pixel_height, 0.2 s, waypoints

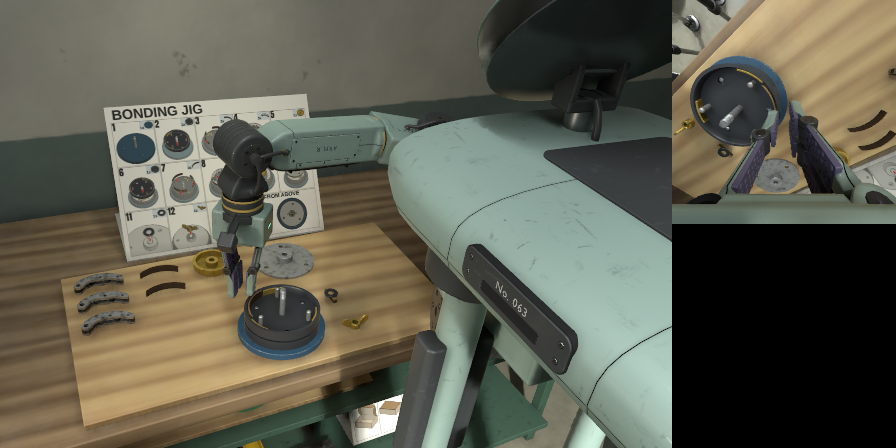R -103 627 818, 0 100 0, -98 0 20, 13. Base. Camera 726, 4 52 85, 100 -8 0

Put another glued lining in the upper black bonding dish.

R229277100500518500504 B500500500
